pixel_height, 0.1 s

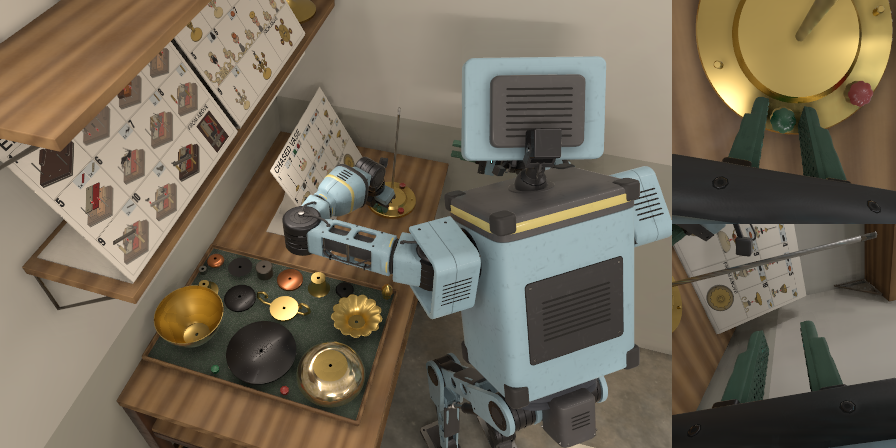R 340 1041 1242, -94 3 35, -3 -100 1, 29. L 127 1246 1210, 21 94 27, 79 0 -62, 27. Base. Camera 1274, -1 74 67, 100 1 0

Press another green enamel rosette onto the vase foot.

R455148233 L379203038500500500508 B500500500
